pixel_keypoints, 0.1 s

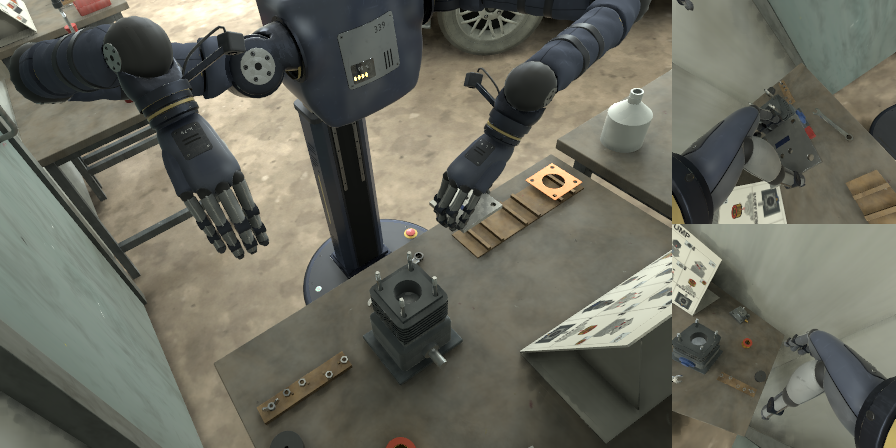R -126 -15 650, 16 66 74, 52 58 -63, 96, tips 15 -12 123, 21 106 124, 4 106 125, -13 107 122, -28 104 102. L 224 -36 878, 15 66 74, 84 -48 26, 83, tips 16 3 125, 21 -95 126, 4 -96 125, -13 -95 121, -27 -93 108. Base. Camera 894, -16 -66 -74

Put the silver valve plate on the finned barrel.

R371374500 L618397474635460474595495477t498481501i500510501m501506500r500504500
